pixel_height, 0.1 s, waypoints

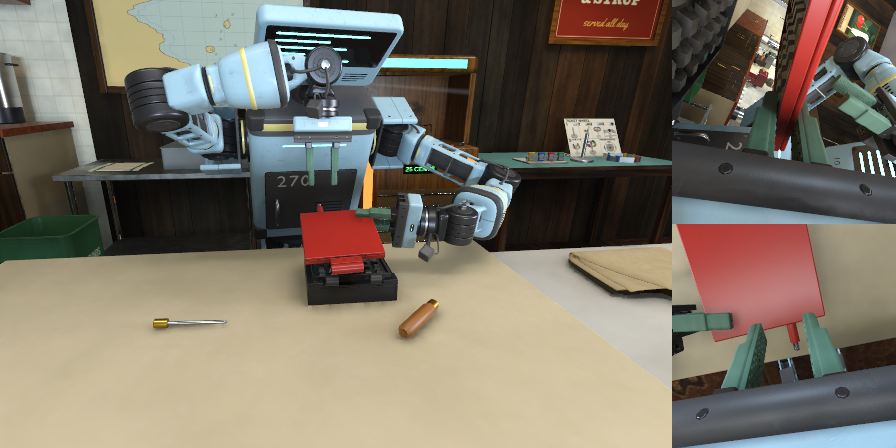R -26 157 750, 1 100 -7, -99 0 -12, 34. L 53 243 764, -100 -6 4, 4 -96 -28, 14. Base. Camera 373, 0 32 95, 100 0 0

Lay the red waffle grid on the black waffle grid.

R326180211503500501500 L365221119497500501486 B500500500
